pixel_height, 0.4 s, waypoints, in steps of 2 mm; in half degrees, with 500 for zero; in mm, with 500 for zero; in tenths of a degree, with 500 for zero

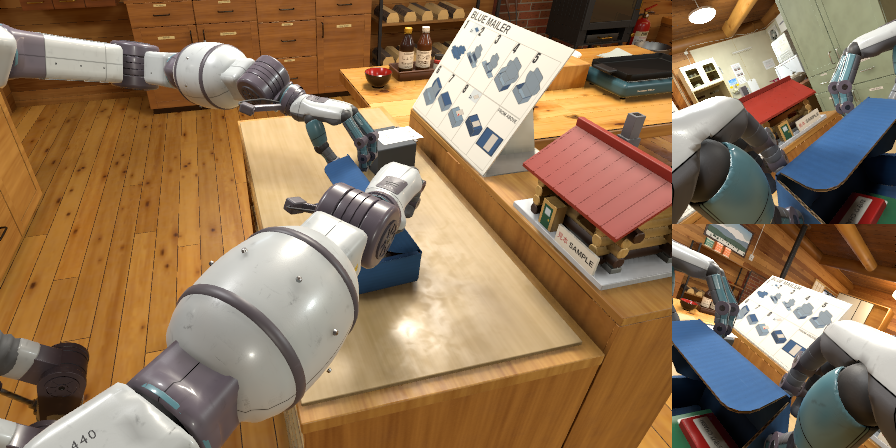R 93 454 670, 14 85 50, 51 -50 70, 27, tips 22 34 153, 30 82 154, 6 81 154. L 30 453 854, 42 85 -32, -83 50 25, 27, tips 22 -34 154, 30 -83 155, 5 -81 155. Base. Camera 1388, 0 57 82, 100 1 0

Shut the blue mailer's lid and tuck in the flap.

R385223462506500484497t500504500i500499500m500499500 L346171462506500483499t500500499i500501500 B500500500
